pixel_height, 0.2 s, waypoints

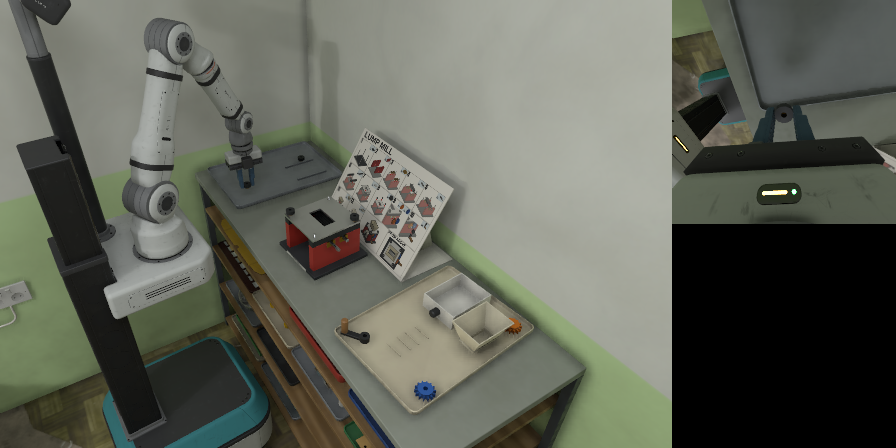R -300 935 1486, 0 100 0, 89 0 46, 25. Base. Camera 1018, 0 60 80, 100 0 0

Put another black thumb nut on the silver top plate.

R246179094500500500475 B500500500
